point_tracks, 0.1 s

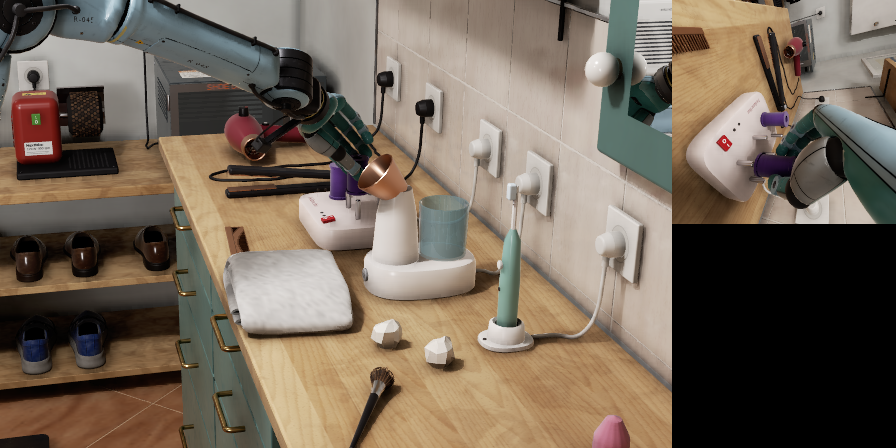R 29 -92 1849, 64 65 42, -25 -33 91, 28, tips 18 33 147, 25 79 149, 4 78 149, -15 73 145, -32 75 130. Camera 1517, 1 -94 -34
0: (305.6, 117.4, 1.799)
1: (356.7, 171.6, 1.827)
2: (348.9, 163.2, 1.870)
3: (0.018, 0.033, 0.147)
4: (0.025, 0.079, 0.149)
5: (0.004, 0.078, 0.149)
6: (-0.015, 0.073, 0.145)
7: (-0.032, 0.075, 0.130)

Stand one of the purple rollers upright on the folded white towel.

0: (294.9, 108.7, 1.751)
1: (346.3, 163.3, 1.786)
2: (340.9, 157.4, 1.817)
3: (0.019, 0.047, 0.144)
4: (0.025, 0.071, 0.147)
5: (0.005, 0.073, 0.147)
